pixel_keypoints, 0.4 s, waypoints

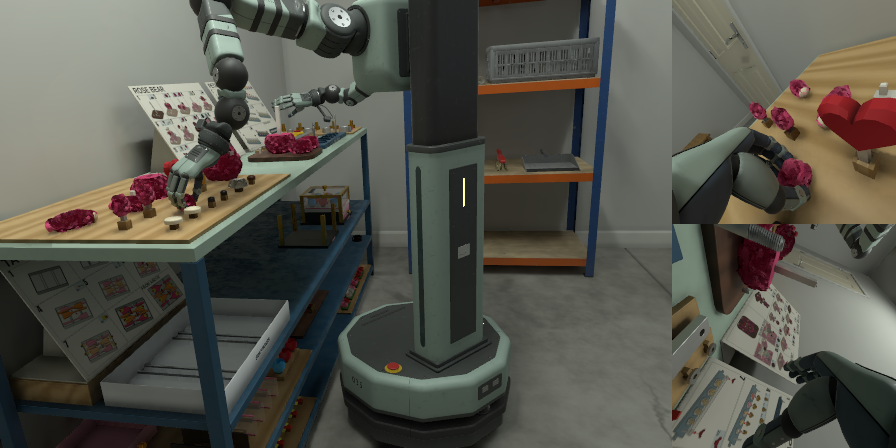R -200 -423 1869, -83 39 40, -46 -7 -88, 81, tips 13 -10 103, 18 89 104, 3 89 105, -11 90 102. L -308 -50 1011, -19 88 44, 56 -27 78, 32, tips 13 -15 105, 18 -59 106, 3 -60 106, -10 -58 102. Base. Camera 1026, -7 -96 -28

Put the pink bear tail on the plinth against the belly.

R472309500t500500500 L353379500356460494342465507t501482496i500509498m500504498r500503500 B500500500
